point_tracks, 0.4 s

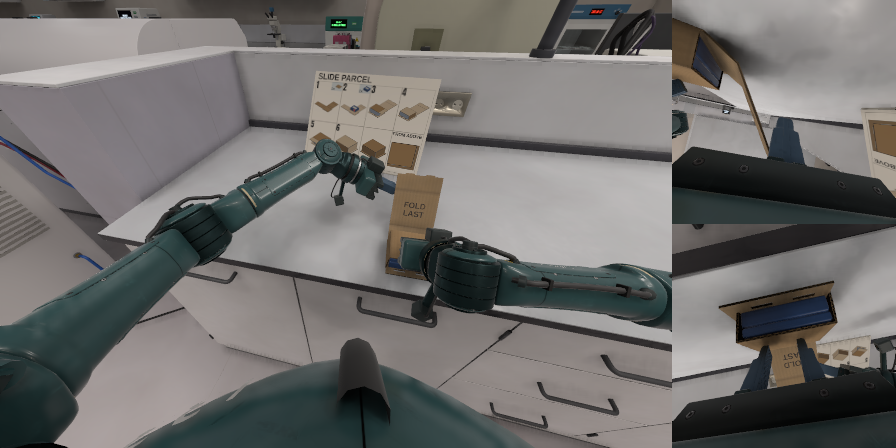R 177 45 466, 13 -8 99, -99 -12 12, 36. L 162 -83 570, 89 33 30, 0 -68 74, 0. Base. Camera 1303, 0 -74 -68
0: (438.9, 258.7, 0.348)
1: (433.9, 246.6, 0.463)
2: (406.2, 243.2, 0.470)
10: (357.9, 171.6, 0.533)
11: (397.8, 188.2, 0.577)
12: (399.4, 192.7, 0.562)
base: (0.000, 0.000, 0.000)

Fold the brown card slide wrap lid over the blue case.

0: (438.1, 259.5, 0.350)
1: (433.4, 247.8, 0.465)
2: (405.8, 244.4, 0.472)
10: (356.9, 170.9, 0.511)
11: (399.9, 188.5, 0.549)
12: (401.3, 193.3, 0.534)
